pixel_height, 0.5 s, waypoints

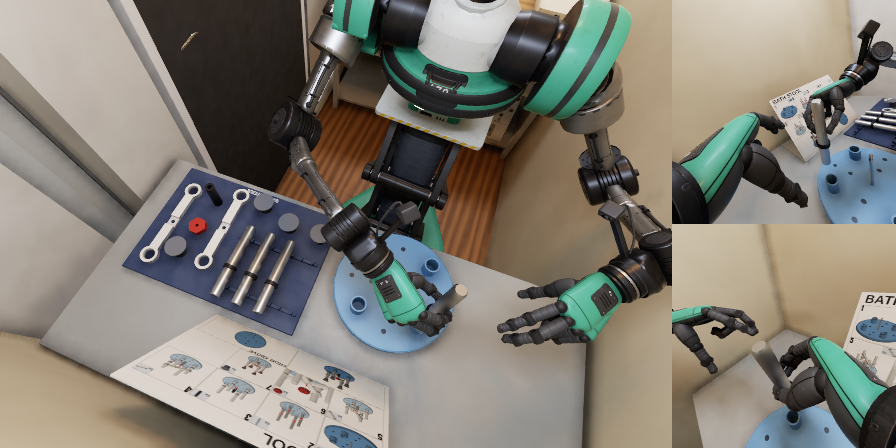R 195 584 139, 76 65 2, 10 -9 -99, 19, tips 15 31 124, 23 65 125, 6 64 125, -10 42 56, -22 42 51. L 315 559 122, -58 81 -1, 62 45 64, 96, tips 15 12 123, 24 -105 124, 6 -106 125, -10 -40 66, -22 -39 60. Base. Camera 804, 2 89 45, 100 -2 0

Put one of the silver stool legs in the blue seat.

R439309201510510488486t501516495i499492498m500491496r500500500l501499501 L516311245500500500500t500500500i500500500m500500500r500500500l500500500 B500500500
